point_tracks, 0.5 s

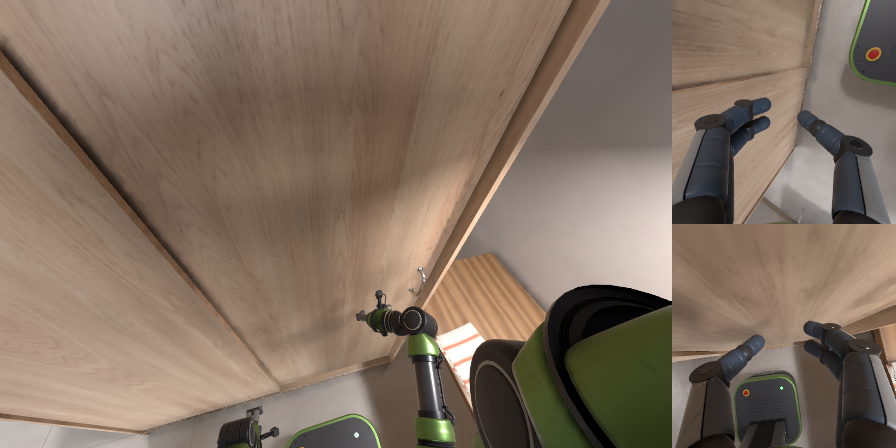R 125 307 834, -11 16 98, 98 -13 13, 43, tips 0 -30 146, 12 29 147, -12 29 147. L -266 672 806, -12 26 96, 21 95 -23, 29, tips 0 24 145, 12 -22 147, -12 -23 147. Base. Head -14 46. Camera 1814, 0 -70 -72
0: (380.7, 318.5, 0.716)
1: (362.0, 312.1, 0.830)
2: (379.2, 308.9, 0.838)
3: (0.000, -0.030, 0.146)
4: (0.012, 0.029, 0.147)
5: (-0.012, 0.029, 0.147)
10: (248.8, 443.0, 0.691)
11: (257.7, 429.0, 0.801)
12: (255.7, 412.5, 0.812)
13: (0.000, 0.024, 0.145)
14: (0.012, -0.022, 0.147)
15: (-0.012, -0.023, 0.147)
base: (0.000, 0.000, 0.000)
head: (-0.251, 0.799)

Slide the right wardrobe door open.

0: (408.4, 310.7, 0.731)
1: (386.4, 305.9, 0.844)
2: (403.3, 303.0, 0.852)
4: (0.012, 0.030, 0.147)
5: (-0.012, 0.030, 0.147)
10: (248.8, 443.1, 0.691)
11: (257.7, 429.0, 0.801)
12: (255.7, 412.6, 0.812)
13: (0.000, 0.023, 0.145)
15: (-0.012, -0.022, 0.147)
head: (-0.250, 0.799)
